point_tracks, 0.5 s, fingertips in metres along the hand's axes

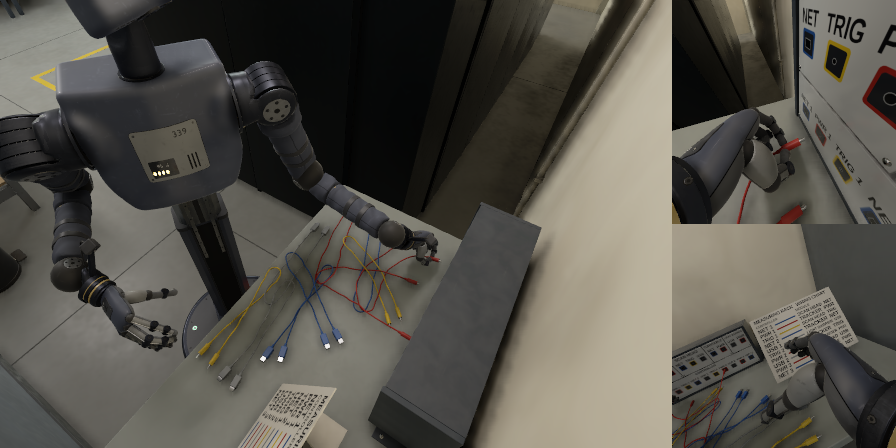R -353 190 785, 85 16 49, 31 60 -74, 96, tips 15 -12 123, 21 106 124, 4 106 125, -13 107 122, -28 104 102. L 293 110 1129, 39 77 51, -54 64 -55, 0, tips 18 -35 106, 20 -55 108, 7 -45 62, -10 -43 55, -22 -42 51. Base. Camera 979, 3 -64 -77
0: (105.5, 308.9, 0.726)
1: (171.1, 291.7, 0.828)
2: (169.9, 333.9, 0.743)
3 thumb: (0.015, -0.012, 0.123)
4 index: (0.021, 0.106, 0.124)
5 middle: (0.004, 0.106, 0.125)
6 ring: (-0.013, 0.107, 0.122)
7 little: (-0.028, 0.104, 0.102)
10: (419.2, 229.3, 1.068)
11: (428.6, 261.0, 1.124)
12: (431.2, 256.5, 1.135)
13 thumb: (0.018, -0.035, 0.106)
14 index: (0.020, -0.055, 0.108)
15 middle: (0.007, -0.045, 0.062)
16 ring: (-0.010, -0.043, 0.055)
17 little: (-0.022, -0.042, 0.051)
base: (0.000, 0.000, 0.000)

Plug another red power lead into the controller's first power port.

0: (105.6, 308.7, 0.726)
1: (171.2, 291.5, 0.828)
2: (170.0, 333.7, 0.743)
10: (427.9, 233.9, 1.065)
11: (436.5, 265.8, 1.119)
12: (439.2, 261.4, 1.130)
13 thumb: (0.020, -0.050, 0.098)
14 index: (0.021, -0.042, 0.099)
15 middle: (0.007, -0.045, 0.063)
16 ring: (-0.010, -0.044, 0.055)
